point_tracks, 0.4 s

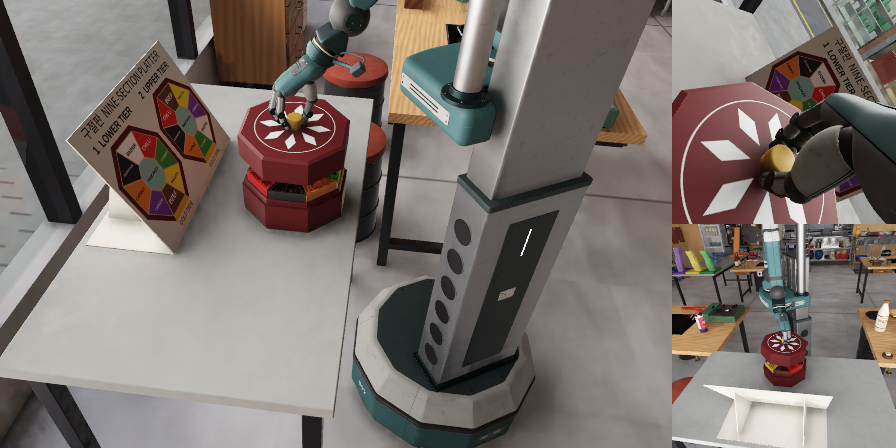R -86 -216 1103, -4 67 74, -95 20 -23, 22, tips 16 27 124, 25 64 125, 7 64 125. Base. Camera 793, 3 -75 -67
0: (292.7, 68.0, 1.014)
1: (303.5, 117.7, 1.108)
2: (284.0, 120.8, 1.098)
3: (0.016, 0.027, 0.124)
4: (0.025, 0.064, 0.125)
5: (0.007, 0.064, 0.125)
base: (0.000, 0.000, 0.000)

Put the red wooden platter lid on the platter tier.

0: (292.8, 71.7, 1.018)
1: (300.2, 121.5, 1.110)
2: (287.5, 123.5, 1.103)
3: (0.019, 0.053, 0.116)
4: (0.022, 0.051, 0.121)
5: (0.006, 0.052, 0.120)
